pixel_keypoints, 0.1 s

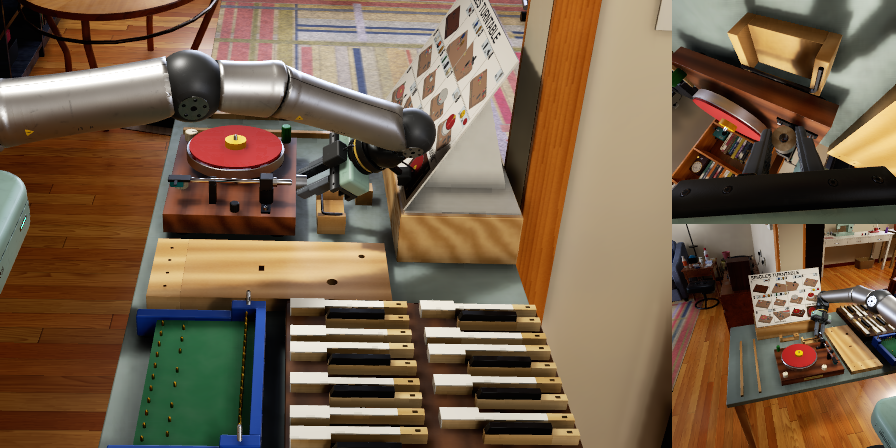R -51 -69 1716, -75 32 58, 1 88 -48, 27. Base. Camera 1673, 5 -86 -51

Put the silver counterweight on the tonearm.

R522399500468429497468445504 B500500500
